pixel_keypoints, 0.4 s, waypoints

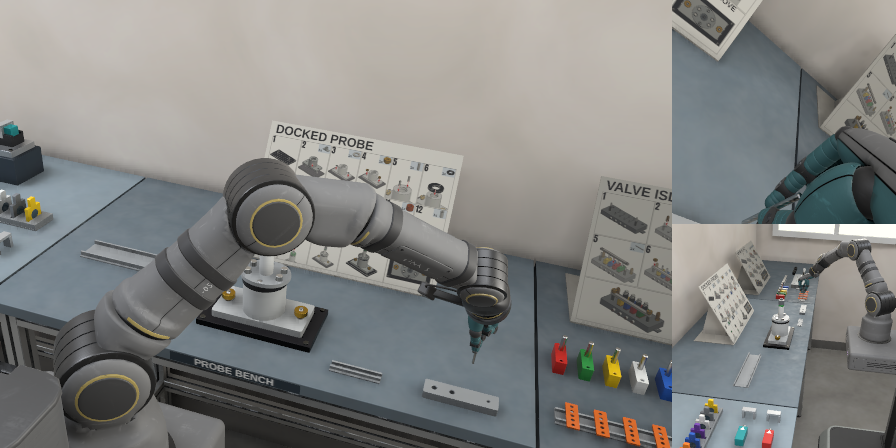R 227 191 995, -9 87 48, 58 -35 74, 0, tips 13 32 104, 14 44 105, 5 37 55. Base. Camera 1592, 9 -87 -48

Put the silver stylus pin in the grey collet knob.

R568483520555583519561576519t501505498i501496498m500500500 B500500500
